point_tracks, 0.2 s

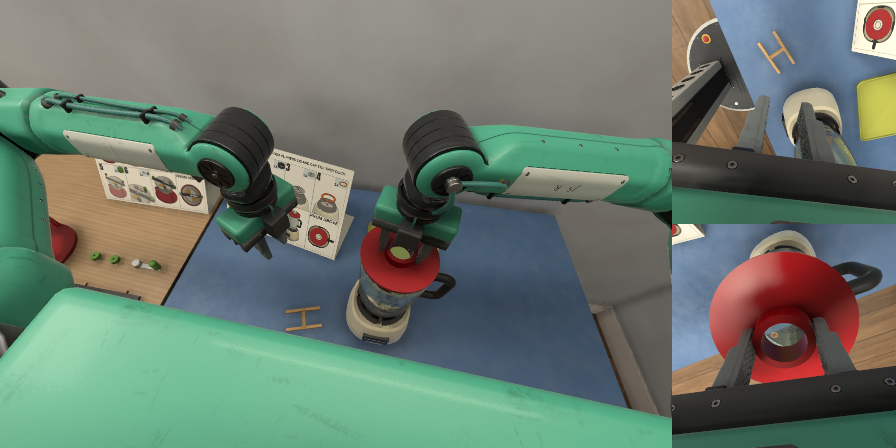R 115 46 454, 0 58 82, 91 33 -24, 54. L -112 37 465, 2 58 82, 60 -66 46, 28. Base. Head 12 54. Camera 1568, 0 -58 -82
0: (418.7, 206.3, 0.356)
1: (380.6, 242.3, 0.462)
2: (421.7, 257.3, 0.445)
10: (254.5, 199.8, 0.368)
11: (281.9, 234.4, 0.476)
12: (262.8, 253.1, 0.454)
base: (0.000, 0.000, 0.000)
head: (0.201, 0.951)

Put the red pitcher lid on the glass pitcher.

0: (418.8, 208.0, 0.358)
1: (383.5, 244.5, 0.463)
2: (418.9, 257.4, 0.449)
10: (254.6, 199.8, 0.367)
11: (282.0, 234.4, 0.476)
12: (262.8, 253.1, 0.454)
head: (0.204, 0.950)
